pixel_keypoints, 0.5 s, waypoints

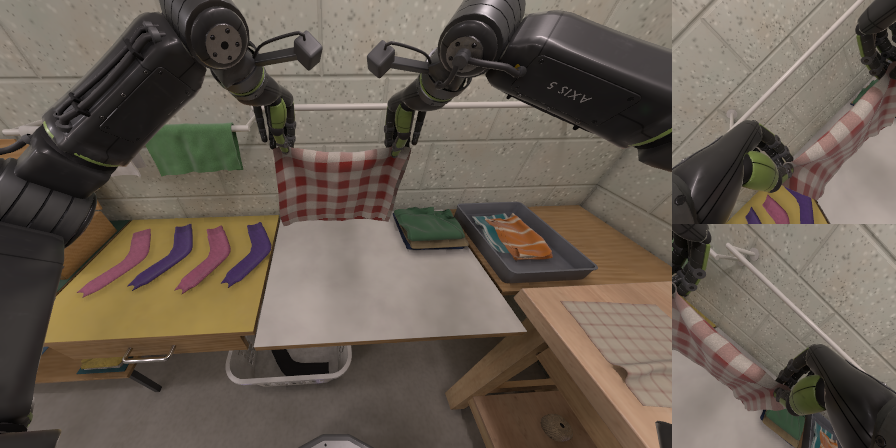R 118 -150 456, -2 67 74, -18 -73 66, 0, tips 16 41 124, 21 55 125, 4 55 125, -12 51 120, -27 51 109. L -99 -154 447, 1 67 74, -16 73 -66, 0, tips 16 -42 123, 21 -55 125, 4 -52 124, -12 -48 122, -28 -51 110. Base. Head 0 40. Camera 600, 0 -77 -64

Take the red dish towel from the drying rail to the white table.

R584450642577530560572520576t501514494i499491496m500494497r500500500l500500500 L472440646473522570475515574t501488495i499509496m500503499r500500500l500500500 B500500500 E500500
